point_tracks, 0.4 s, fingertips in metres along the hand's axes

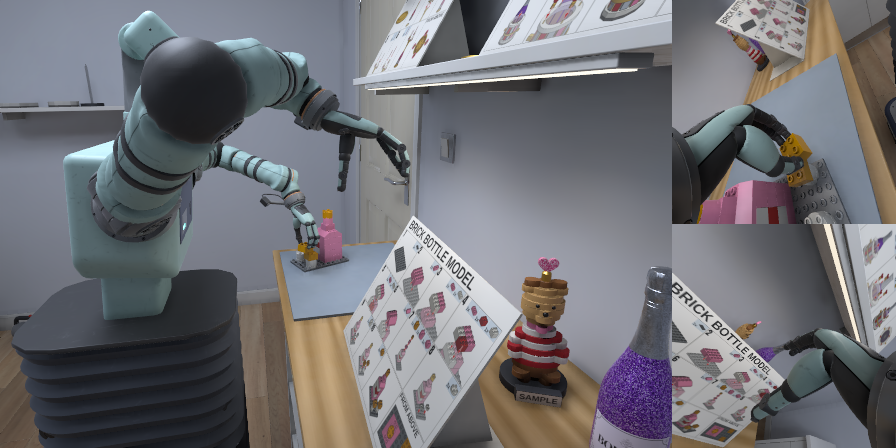R 56 -71 650, 23 97 5, 97 -22 -14, 81, tips 13 -10 103, 18 89 104, 3 89 105. L -89 57 1221, 3 96 28, -72 -18 67, 27, tips 13 -19 105, 17 -58 105, 4 -58 105. Base. Camera 504, -2 -96 -29
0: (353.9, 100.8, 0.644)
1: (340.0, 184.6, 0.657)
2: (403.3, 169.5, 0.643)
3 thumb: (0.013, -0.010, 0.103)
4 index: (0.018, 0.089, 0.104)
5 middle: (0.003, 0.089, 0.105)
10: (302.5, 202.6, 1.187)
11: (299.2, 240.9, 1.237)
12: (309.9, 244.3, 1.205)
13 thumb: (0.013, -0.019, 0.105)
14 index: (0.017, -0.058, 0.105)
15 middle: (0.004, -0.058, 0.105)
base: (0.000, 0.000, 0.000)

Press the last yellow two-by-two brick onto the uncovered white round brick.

0: (354.0, 100.8, 0.644)
1: (339.9, 184.6, 0.657)
2: (403.3, 169.5, 0.643)
10: (298.5, 200.3, 1.216)
11: (297.9, 238.2, 1.262)
12: (303.0, 241.0, 1.236)
13 thumb: (0.014, -0.033, 0.101)
14 index: (0.017, -0.051, 0.103)
15 middle: (0.004, -0.054, 0.104)
